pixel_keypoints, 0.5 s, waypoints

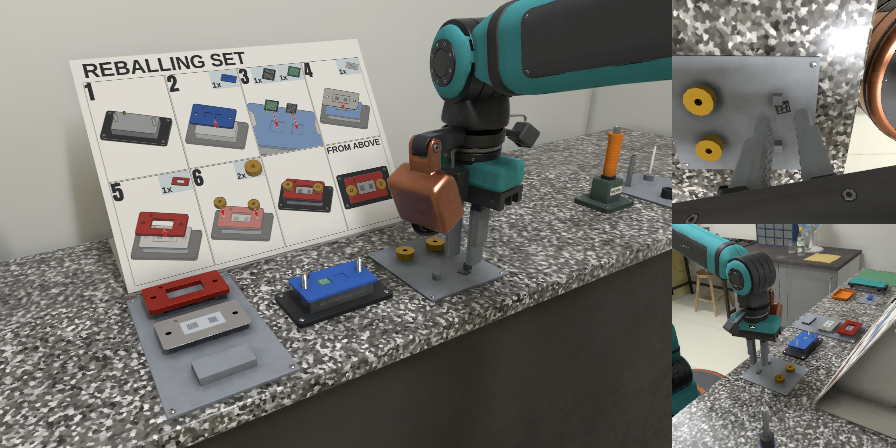R 156 32 632, 3 92 40, 68 27 -68, 20. Camera 1228, -3 -92 -40

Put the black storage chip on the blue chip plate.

R632424515611553514638569514
